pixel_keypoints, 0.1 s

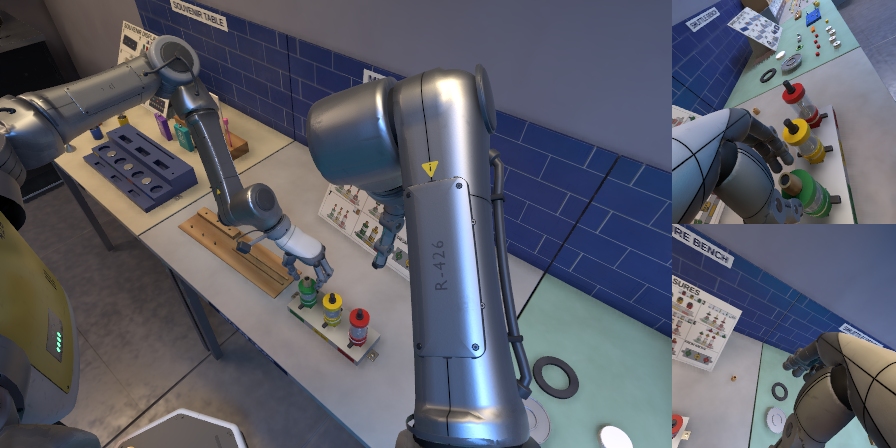R 105 19 528, -1 70 72, 87 -35 35, 104, tips 9 -10 133, 25 112 135, 7 113 135, -11 113 131. L -69 132 946, 1 70 71, -96 -18 20, 38, tips 14 -23 134, 26 -78 135, 7 -78 135, -11 -44 69. Base. Camera 892, 1 -70 -72

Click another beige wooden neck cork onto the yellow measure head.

R593413500t500500500 L467523485457570487483578486t500500500i500500500m500499500r500501502 B500500500
